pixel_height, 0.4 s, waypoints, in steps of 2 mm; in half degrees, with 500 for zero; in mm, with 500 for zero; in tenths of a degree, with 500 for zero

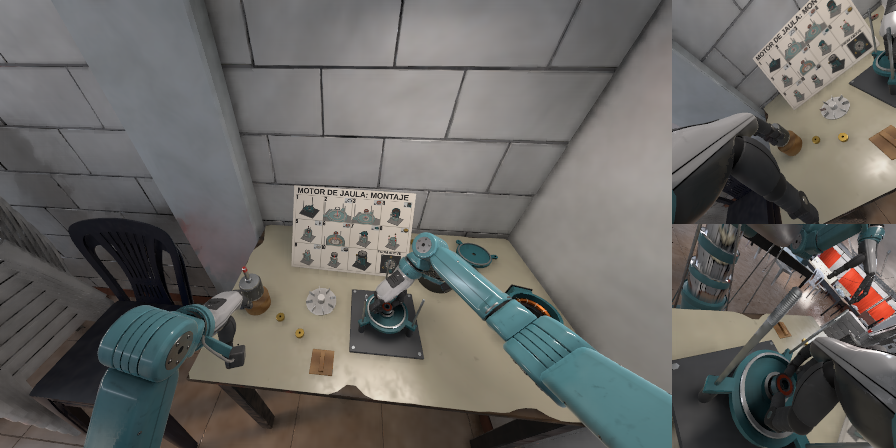R 143 595 346, 0 100 0, -93 0 -36, 15, tips 17 25 107, 17 67 108, 6 44 63. L -202 465 221, 0 100 0, 4 0 -100, 96, tips 15 12 123, 21 -106 124, 4 -106 125. Base. Camera 1430, 0 63 78, 100 0 0

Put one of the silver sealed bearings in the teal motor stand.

R384308415500502500485t500506498i501492497m500500500 B500500500
